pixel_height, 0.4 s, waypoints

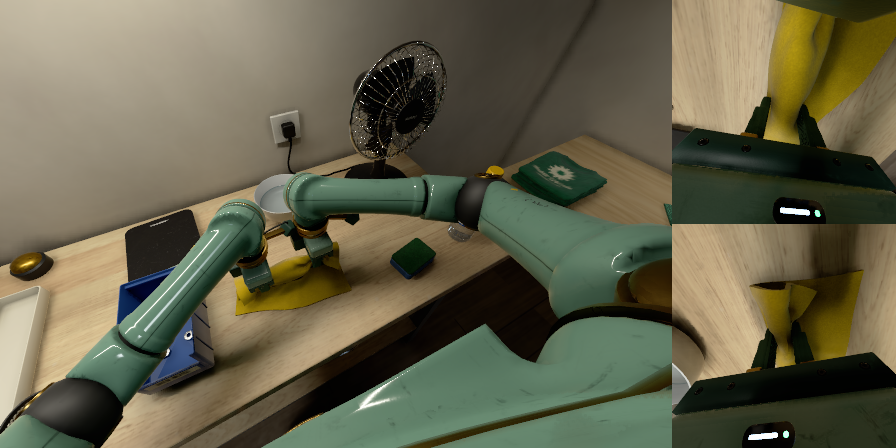R -52 523 336, -2 100 3, 43 4 -90, 21. L -166 520 279, -7 99 11, 42 13 -90, 37. Base. Head -25 50. Camera 555, 0 77 64, 100 0 0

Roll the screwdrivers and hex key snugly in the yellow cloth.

R314257028496500498494 L261278031496499498494 B500500500
